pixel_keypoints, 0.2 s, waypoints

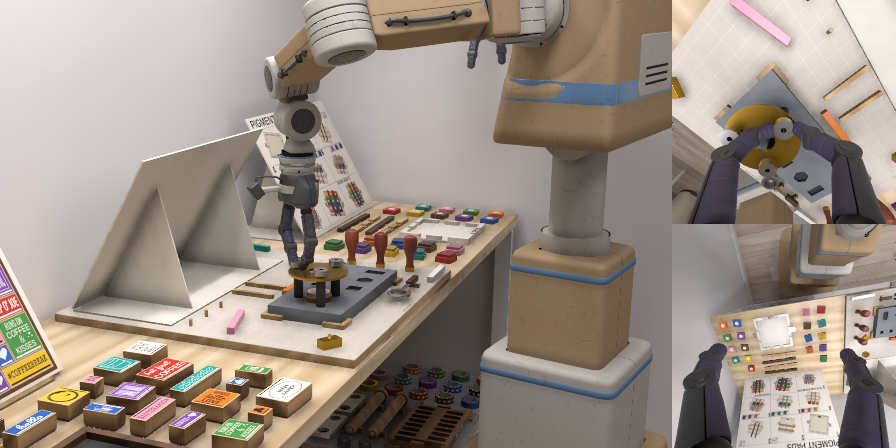R 316 -344 2044, 0 97 23, -56 19 -81, 126, tips 0 -74 146, 0 74 147. L -63 59 1632, 0 97 23, -50 -20 84, 17, tips 0 17 145, 0 -17 146. Base. Camera 540, 1 -97 -23

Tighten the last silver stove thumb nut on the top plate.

R651166500 L461445500461548497461553503t500478489i500534481 B500500500
